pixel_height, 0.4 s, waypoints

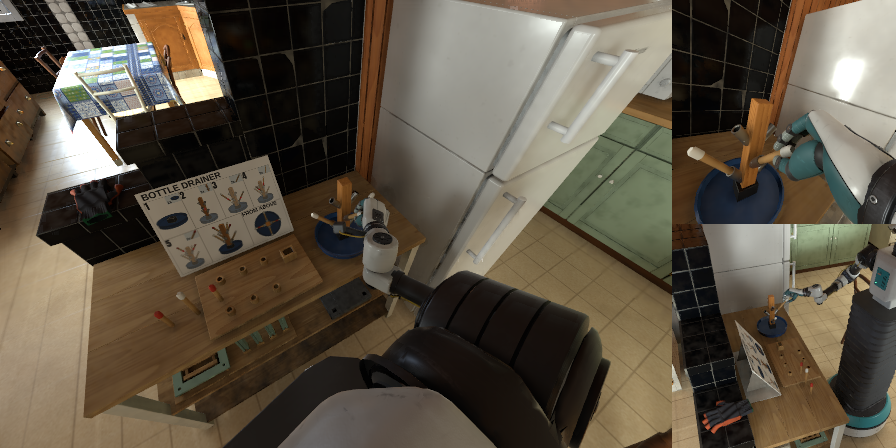R 67 556 534, -27 76 59, 34 -50 80, 6, tips 15 34 124, 24 55 125, 6 56 125, -10 43 56, -22 42 51. Base. Head -42 48. Camera 778, 0 75 66, 100 0 0

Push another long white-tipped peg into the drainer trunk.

R358213225500500500525t500487500i500516500m500514500r500499503l501499503 B500500500 E500500
